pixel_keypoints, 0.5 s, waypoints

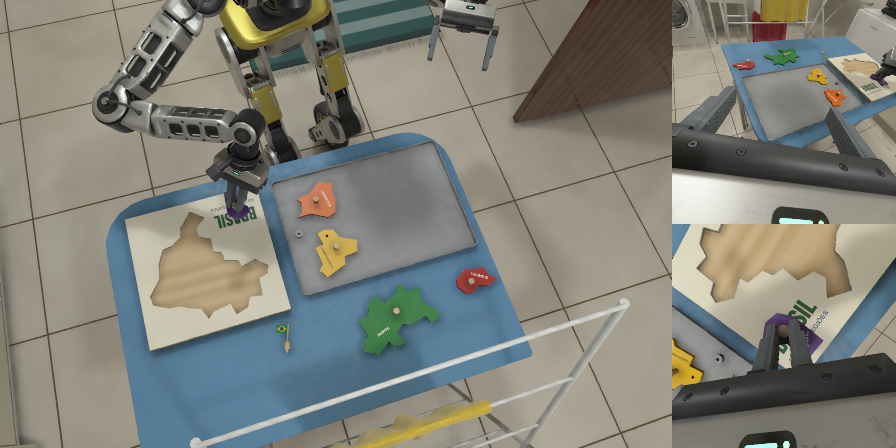R -228 -46 1202, -25 71 66, -90 -43 12, 14. L 270 -363 1171, -22 98 2, -97 -22 9, 110. Base. Camera 1219, 4 -35 -94

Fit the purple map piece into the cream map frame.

R371444487357496493354485494 L632174500
